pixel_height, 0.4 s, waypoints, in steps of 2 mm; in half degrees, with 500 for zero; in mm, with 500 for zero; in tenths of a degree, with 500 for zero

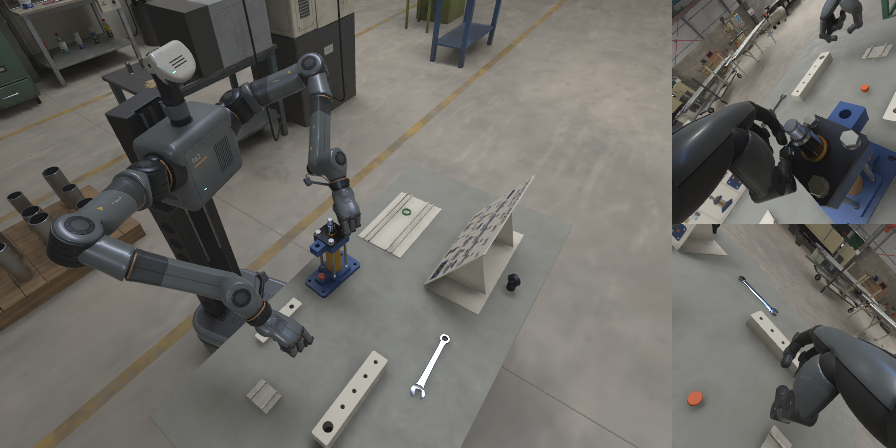R -164 902 473, 0 100 0, 92 0 -40, 14, tips 17 26 108, 26 67 109, 6 44 75, -13 41 67. L -18 850 825, 1 100 -6, -40 6 92, 9, tips 17 -28 107, 26 -64 108, 6 -43 75, -13 -40 67. Base. Camera 1839, -4 70 71, 100 6 0

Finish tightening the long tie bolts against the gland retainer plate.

R291343468500500500501t500499500i500500500m500500499r500500499 L344231492500500500501t500500500i500500500m500500500r500500500 B500500500
